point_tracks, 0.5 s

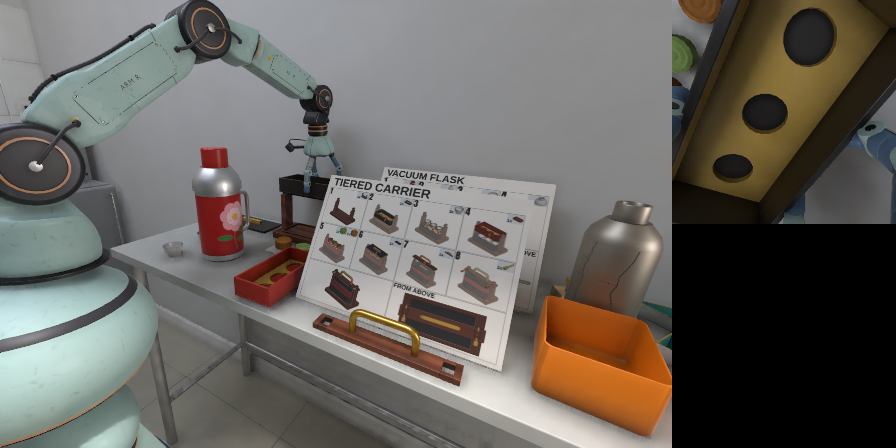R -49 -135 988, 3 91 42, 50 -38 78, 104, tips 0 -79 146, 35 35 147, -39 34 149. Base. Camera 1238, 3 -95 -32
0: (317.6, 143.6, 0.937)
1: (308.9, 186.7, 0.940)
2: (329.5, 176.2, 1.037)
3: (0.000, -0.079, 0.146)
4: (0.035, 0.035, 0.147)
5: (-0.039, 0.034, 0.149)
base: (0.000, 0.000, 0.000)

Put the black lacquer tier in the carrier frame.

0: (317.4, 147.6, 0.941)
1: (310.1, 189.9, 0.949)
2: (328.2, 180.3, 1.034)
3: (0.000, -0.053, 0.151)
4: (0.021, 0.012, 0.143)
5: (-0.029, 0.017, 0.148)
